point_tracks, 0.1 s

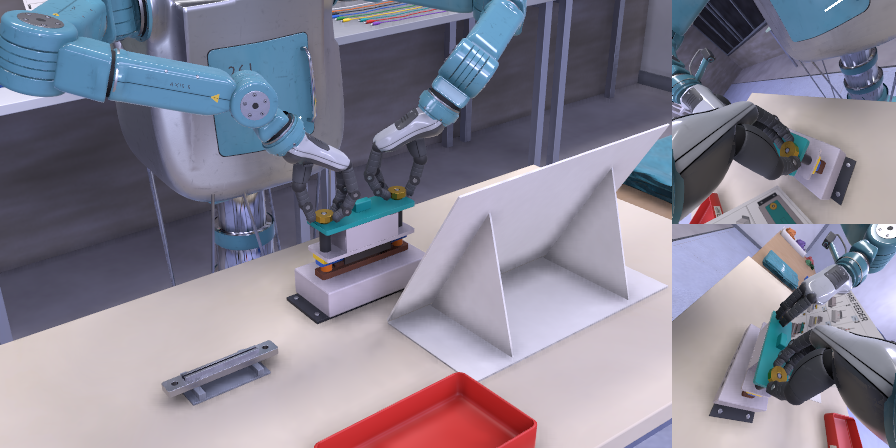R -16 -18 1291, 3 90 44, 96 -15 24, 21, tips 16 26 124, 24 62 125, 5 62 125. L 98 -56 1361, 3 89 45, 100 -7 7, 22, tips 16 -29 124, 24 -64 125, 6 -66 124. Base. Camera 713, -3 -90 -44
0: (321.5, 136.4, 1.238)
1: (311.0, 213.1, 1.286)
2: (337.1, 209.2, 1.296)
3: (0.016, 0.026, 0.124)
4: (0.024, 0.062, 0.125)
5: (0.005, 0.062, 0.125)
10: (396.3, 116.2, 1.308)
11: (409.3, 186.9, 1.363)
12: (383.5, 188.7, 1.360)
13: (0.016, -0.029, 0.124)
14: (0.024, -0.064, 0.125)
15: (0.006, -0.066, 0.124)
base: (0.000, 0.000, 0.000)

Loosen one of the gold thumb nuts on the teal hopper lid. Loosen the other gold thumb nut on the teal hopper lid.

0: (321.1, 136.1, 1.237)
1: (316.7, 213.4, 1.283)
2: (331.1, 208.9, 1.296)
3: (0.018, 0.055, 0.114)
4: (0.022, 0.047, 0.119)
5: (0.006, 0.049, 0.119)
10: (395.9, 116.6, 1.306)
11: (403.4, 186.6, 1.364)
12: (388.5, 189.8, 1.355)
13: (0.018, -0.053, 0.115)
14: (0.022, -0.051, 0.121)
15: (0.006, -0.055, 0.120)
